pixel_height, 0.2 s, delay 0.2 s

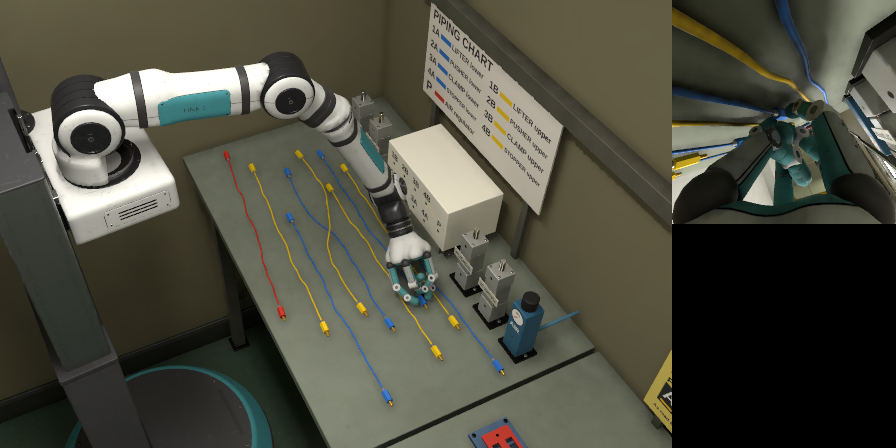R 190 1378 1069, 31 69 -65, 30 -72 -63, 17, tips 0 31 92, 15 -5 147, -1 -5 126, 7 -11 109, -15 -5 147. Base. Camera 1398, 0 73 68, 100 0 0

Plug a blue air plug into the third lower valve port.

R421296017500500500509t500498508i487504494m492494487r504495486l513504494 B500500500
